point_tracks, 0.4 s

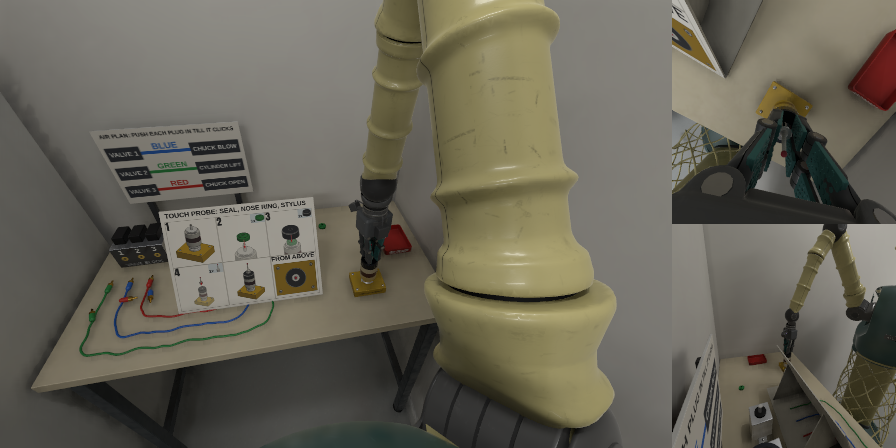R 99 81 820, 0 76 65, 90 -28 33, 15. Base. Head -40 40. Camera 739, 0 -77 -64
0: (373.0, 218.9, 0.743)
1: (364.0, 253.2, 0.814)
2: (374.7, 249.4, 0.826)
base: (0.000, 0.000, 0.000)
head: (-0.690, 0.698)

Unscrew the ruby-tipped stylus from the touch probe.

0: (373.1, 219.3, 0.741)
1: (368.8, 254.4, 0.810)
2: (370.0, 249.4, 0.826)
head: (-0.687, 0.697)
